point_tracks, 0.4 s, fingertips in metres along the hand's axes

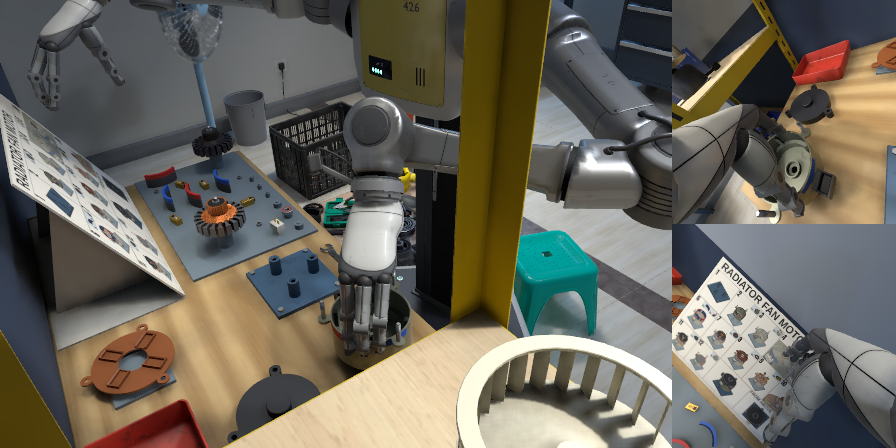R -427 -229 927, 9 82 56, -72 44 -53, 104, tips 9 -10 133, 25 112 135, 7 113 135, -11 113 131. L 35 115 704, 8 83 56, 18 -56 81, 99, tips 9 7 134, 25 -108 136, 6 -109 136, -11 -107 132. Base. Camera 553, -8 -82 -56
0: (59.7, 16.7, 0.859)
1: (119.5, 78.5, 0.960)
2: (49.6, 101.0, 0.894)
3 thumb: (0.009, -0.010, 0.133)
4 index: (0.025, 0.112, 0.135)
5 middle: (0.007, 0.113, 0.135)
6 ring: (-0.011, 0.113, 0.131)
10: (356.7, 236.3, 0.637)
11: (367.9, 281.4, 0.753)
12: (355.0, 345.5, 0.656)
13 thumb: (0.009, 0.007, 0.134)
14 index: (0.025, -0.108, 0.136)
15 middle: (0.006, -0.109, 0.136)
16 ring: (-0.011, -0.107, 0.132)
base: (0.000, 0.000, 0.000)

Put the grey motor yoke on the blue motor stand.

0: (59.7, 16.8, 0.859)
1: (119.5, 78.6, 0.960)
2: (49.5, 101.1, 0.894)
10: (356.5, 230.5, 0.631)
11: (367.6, 279.6, 0.741)
12: (356.2, 336.0, 0.657)
13 thumb: (0.009, -0.026, 0.137)
14 index: (0.024, -0.093, 0.139)
15 middle: (0.006, -0.100, 0.136)
16 ring: (-0.011, -0.102, 0.132)
